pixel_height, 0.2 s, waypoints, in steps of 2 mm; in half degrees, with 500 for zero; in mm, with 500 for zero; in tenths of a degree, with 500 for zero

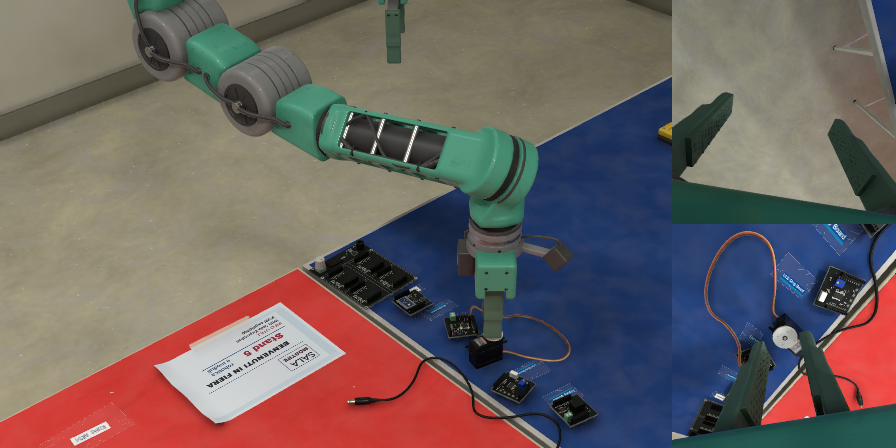R 148 944 1118, -1 100 0, -7 0 -100, 32. L 53 815 1710, 0 100 0, -10 0 -99, 104. Base. Camera 1748, -3 57 82, 100 6 0

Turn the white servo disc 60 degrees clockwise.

R491328400500500500500
